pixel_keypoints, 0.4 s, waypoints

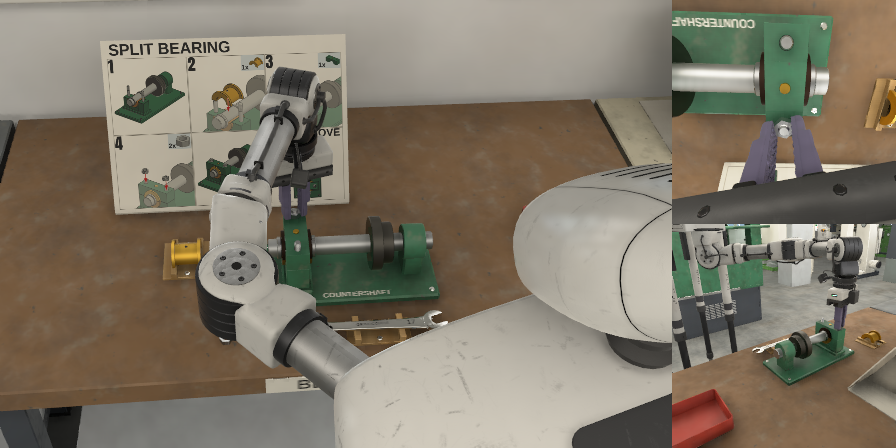R -67 -25 1356, -3 73 68, -94 22 -28, 16. Camera 1908, 3 -73 -68

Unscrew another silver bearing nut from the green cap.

R457389499460470501456482498
